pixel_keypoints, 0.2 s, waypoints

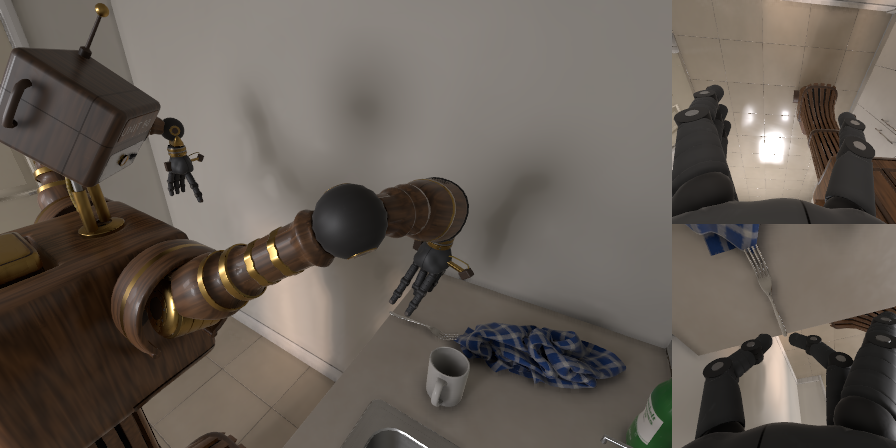R 222 167 807, -7 85 52, -75 30 -59, 18, tips 0 -23 143, 23 99 133, 0 13 144, -23 99 133. L -547 -110 1189, 2 89 45, 81 25 -53, 126, tips 0 76 145, 23 -74 147, 0 -74 147, -23 -74 147. Camera 1569, -2 -89 -45

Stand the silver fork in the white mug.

R603560539596607541587621530t500498502i500503498m500510503r500503498 L344407499
